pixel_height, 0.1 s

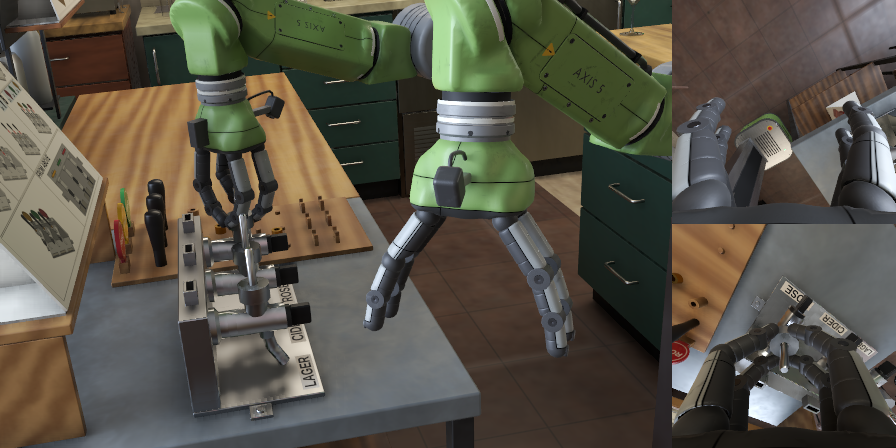R -152 376 969, 0 100 0, 73 -1 -68, 8, tips 19 -13 145, 18 12 145, -18 6 143, -18 -8 144. L 83 333 587, -8 98 -18, -92 0 39, 126, tips 18 74 147, 18 -74 147, -18 -74 147, -18 74 147. Base. Camera 501, -3 38 92, 100 7 0

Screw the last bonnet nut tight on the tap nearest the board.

R239212127501551500492t499518491i500478488m500492497r500513494 L468319168500500500500 B500500500
